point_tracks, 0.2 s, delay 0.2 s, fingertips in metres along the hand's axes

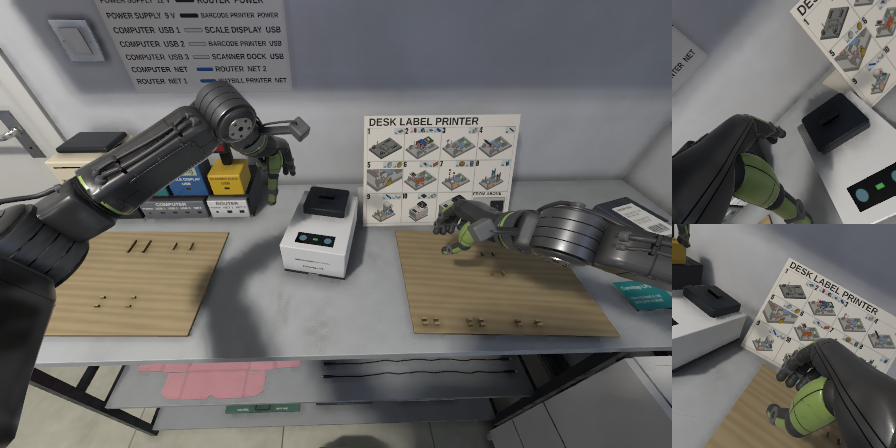R 219 31 561, -26 53 80, -9 -84 53, 30, tips 15 25 124, 21 69 126, 4 70 125, -12 70 121, -27 72 109. L -119 -88 602, 2 72 69, -19 68 -71, 96, tips 15 9 124, 23 -102 126, 6 -103 125, -10 -41 65, -21 -39 58. Base. Head 0 43. Camera 1380, 0 -73 -69
0: (483.7, 203.3, 0.464)
1: (446.5, 249.1, 0.547)
2: (439.2, 227.8, 0.574)
3 thumb: (0.015, 0.025, 0.124)
4 index: (0.021, 0.069, 0.126)
5 middle: (0.004, 0.070, 0.125)
6 ring: (-0.012, 0.070, 0.121)
7 little: (-0.027, 0.072, 0.109)
10: (270.5, 130.3, 0.519)
11: (271.0, 199.3, 0.561)
12: (288.4, 168.5, 0.643)
13 thumb: (0.015, 0.009, 0.124)
14 index: (0.023, -0.102, 0.126)
15 middle: (0.006, -0.103, 0.125)
16 ring: (-0.010, -0.041, 0.065)
17 little: (-0.021, -0.039, 0.058)
base: (0.000, 0.000, 0.000)
head: (-0.001, 0.758)

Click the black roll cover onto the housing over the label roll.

0: (483.8, 203.3, 0.464)
1: (446.6, 249.1, 0.547)
2: (439.3, 227.7, 0.574)
3 thumb: (0.015, 0.024, 0.124)
4 index: (0.021, 0.069, 0.125)
5 middle: (0.004, 0.069, 0.125)
10: (268.2, 132.5, 0.520)
11: (268.7, 201.2, 0.561)
12: (286.4, 170.6, 0.643)
13 thumb: (0.014, 0.009, 0.124)
16 ring: (-0.010, -0.040, 0.066)
17 little: (-0.021, -0.039, 0.059)
head: (-0.002, 0.758)
